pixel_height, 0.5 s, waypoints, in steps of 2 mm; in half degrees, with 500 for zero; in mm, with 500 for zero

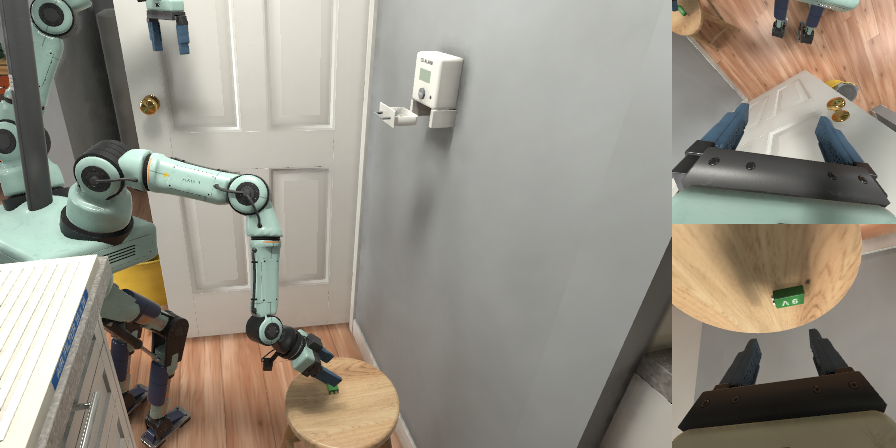R 16 830 800, 68 71 18, -25 0 97, 68. L -456 158 1315, 0 100 0, -87 0 49, 94. Camera 1368, 2 47 88, 100 -3 0

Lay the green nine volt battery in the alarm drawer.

R331375246500501500498 L170047605
